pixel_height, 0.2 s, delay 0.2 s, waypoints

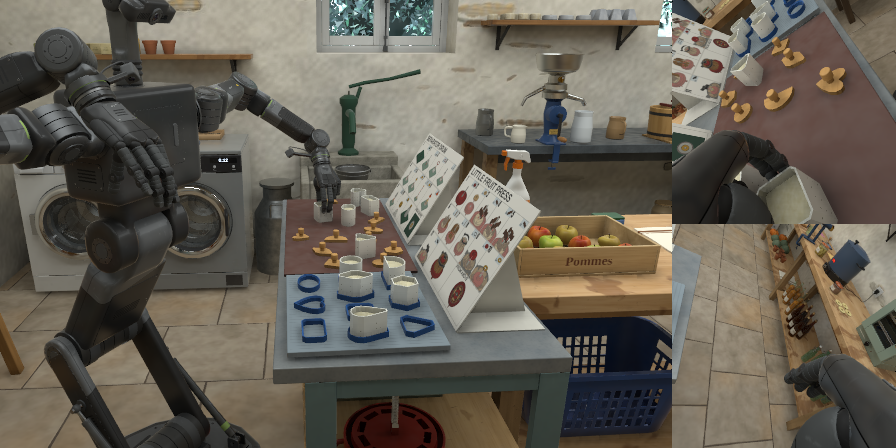R -297 224 826, 0 100 0, 89 0 -45, 96, tips 15 -12 123, 21 106 124, 4 106 125, -13 107 122, -28 104 102. L -42 529 1767, 0 100 0, -34 0 94, 47, tips 15 -15 124, 24 -77 125, 7 -77 125, -9 -40 59, -21 -39 54. Base. Camera 587, 0 32 95, 100 0 0

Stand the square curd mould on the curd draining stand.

R141190363 L322198084500500500486t502480496i499511498m500510497r500499498l500500499 B500500500
